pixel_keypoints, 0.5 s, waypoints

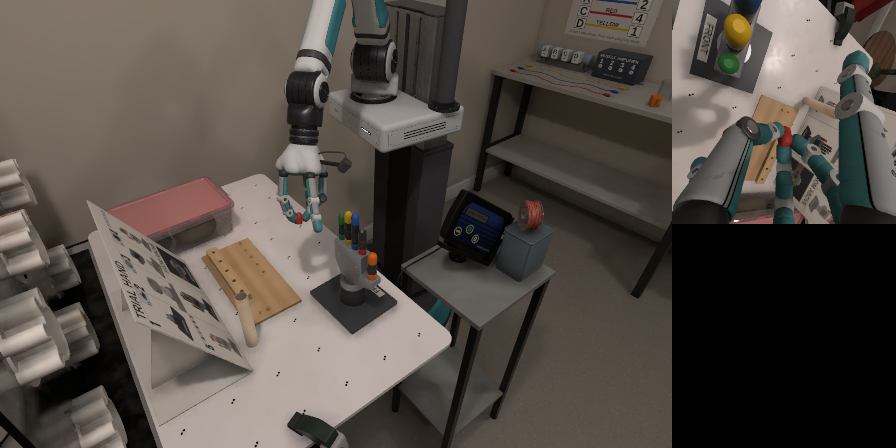R -79 -19 874, -9 96 25, -98 -4 -17, 11, tips 0 -14 146, 95 -30 143, 8 11 147, -7 10 146, -100 -33 140. Base. Camera 743, -3 -80 -60

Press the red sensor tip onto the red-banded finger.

R509379379515465423507470416t500516490i505498496m491487491r509488491l499500500
